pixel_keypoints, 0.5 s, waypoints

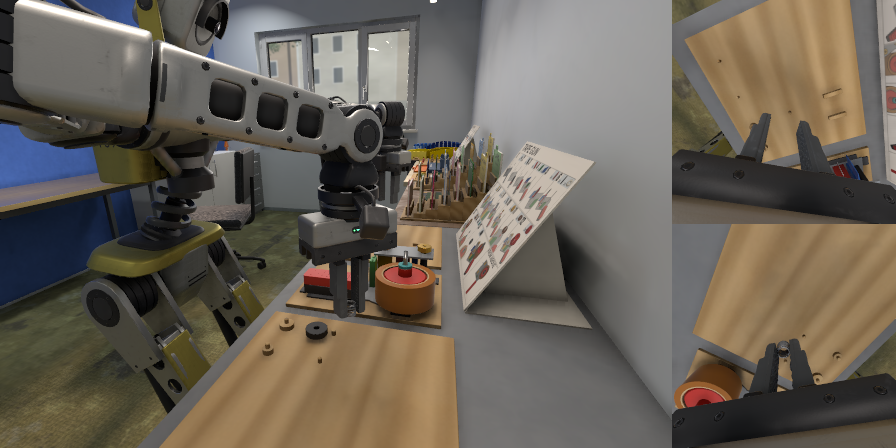R 17 102 432, 2 96 29, -88 16 -44, 15. L 136 -70 894, 2 95 30, 64 22 -73, 33. Base. Camera 323, -2 -95 -30

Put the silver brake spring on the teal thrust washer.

R563416751566526723556530743 L551390500558461500543457500 B500500500
